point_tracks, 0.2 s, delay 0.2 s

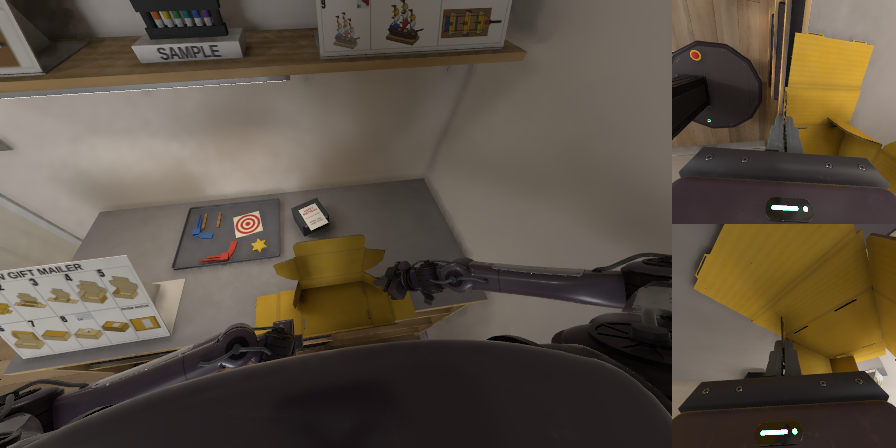R 143 195 759, -52 26 81, -49 68 -54, 2. L -133 340 656, -3 37 93, -14 -92 37, 2. Base. Head -9 54. Camera 1588, 0 -58 -81
0: (404.8, 278.4, 0.661)
1: (378.5, 278.0, 0.765)
2: (376.0, 283.3, 0.753)
10: (281.8, 344.3, 0.545)
11: (289.2, 334.9, 0.660)
12: (289.7, 343.2, 0.652)
base: (0.000, 0.000, 0.000)
head: (-0.150, 0.950)

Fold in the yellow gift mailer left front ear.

0: (399.1, 287.0, 0.645)
1: (376.9, 281.2, 0.757)
2: (373.1, 285.2, 0.748)
10: (281.6, 344.5, 0.545)
11: (289.1, 335.6, 0.660)
12: (289.5, 343.2, 0.652)
